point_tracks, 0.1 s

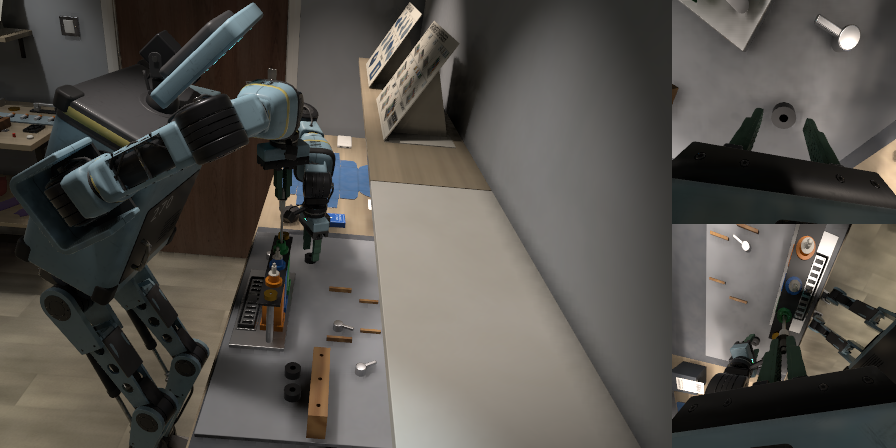R -126 -75 1254, -7 88 48, -87 18 -46, 9. L -72 78 1528, -9 88 46, -41 -46 79, 57. Base. Camera 831, 8 -88 -47
0: (282.6, 143.2, 1.197)
1: (287.1, 190.4, 1.261)
2: (275.8, 192.3, 1.248)
10: (313.2, 212.9, 1.472)
11: (305.3, 243.5, 1.558)
12: (315.1, 256.8, 1.498)
base: (0.000, 0.000, 0.000)

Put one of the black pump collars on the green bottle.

0: (282.4, 153.0, 1.208)
1: (285.2, 199.6, 1.270)
2: (277.3, 201.0, 1.260)
10: (312.8, 217.0, 1.477)
11: (305.0, 247.2, 1.563)
12: (314.7, 260.7, 1.502)
